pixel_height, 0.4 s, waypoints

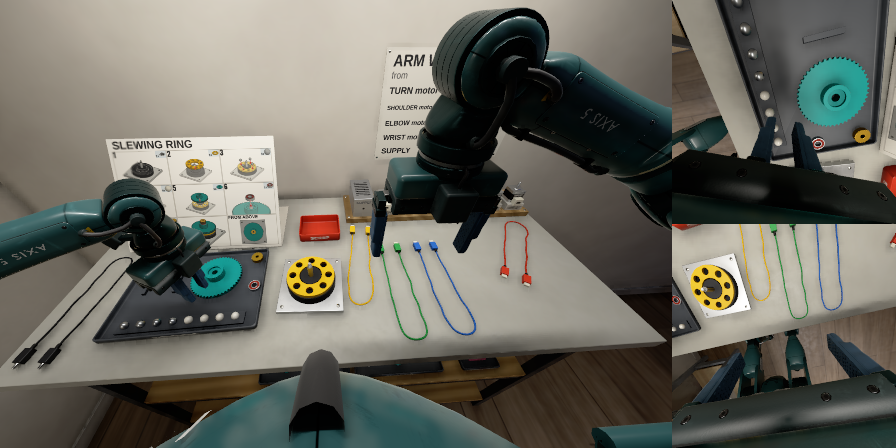R 116 232 220, 0 100 0, 100 0 6, 110. L -282 401 257, 0 100 0, 35 0 94, 23. Base. Camera 488, 0 66 75, 100 0 0

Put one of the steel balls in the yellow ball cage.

L171301074500460500500 B500500500
